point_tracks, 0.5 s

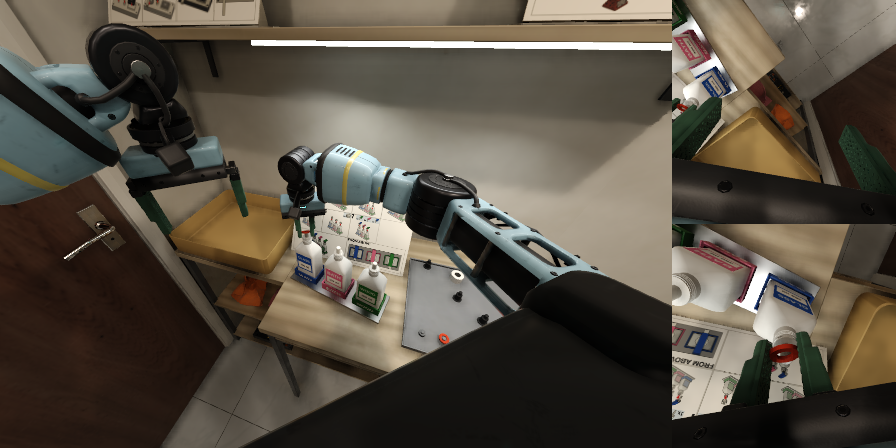R -87 24 648, 0 76 65, -99 10 -13, 24. L -219 -13 378, 0 76 65, -93 24 -28, 110. Base. Camera 639, 0 -76 -65
0: (301.0, 196.4, 0.570)
1: (312.6, 230.4, 0.651)
2: (297.2, 232.0, 0.645)
10: (171.2, 145.3, 0.300)
11: (160.7, 225.0, 0.359)
12: (245.1, 206.9, 0.396)
base: (0.000, 0.000, 0.000)

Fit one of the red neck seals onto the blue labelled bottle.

0: (301.3, 196.8, 0.561)
1: (312.1, 231.5, 0.640)
2: (298.5, 233.0, 0.635)
10: (171.5, 145.2, 0.301)
11: (161.0, 224.9, 0.360)
12: (245.3, 206.8, 0.397)
